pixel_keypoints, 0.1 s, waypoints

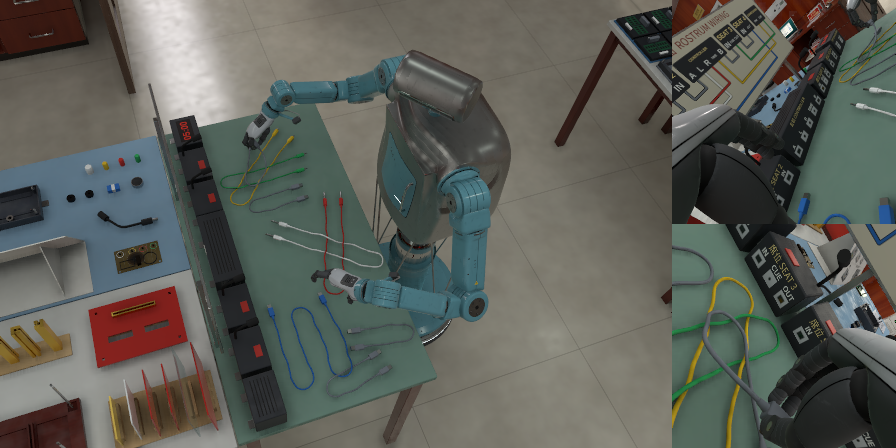R -275 -278 2215, -14 44 89, -78 50 -37, 10, tips 16 36 123, 21 61 125, 4 62 125. L -6 183 1802, -30 39 87, 81 59 2, 96, tips 15 12 123, 21 -106 124, 4 -106 125. Base. Camera 1795, 4 -54 -84

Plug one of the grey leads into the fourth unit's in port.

R423351500423378498419383500t502520492i500485495m500493497 L510575500513612500480578500 B499499500
